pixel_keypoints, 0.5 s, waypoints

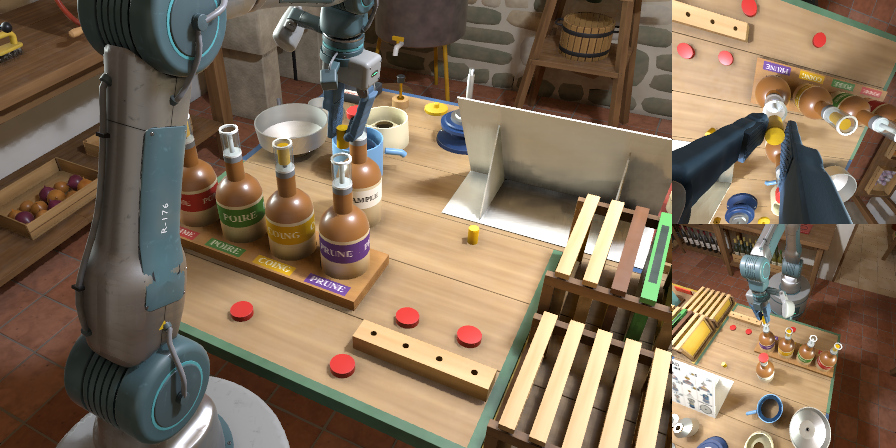R 3 -161 1046, -5 74 67, -84 -40 38, 20. Base. Camera 829, -4 -79 -61

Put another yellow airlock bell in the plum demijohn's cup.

R502284508507383508490373506 B500499501
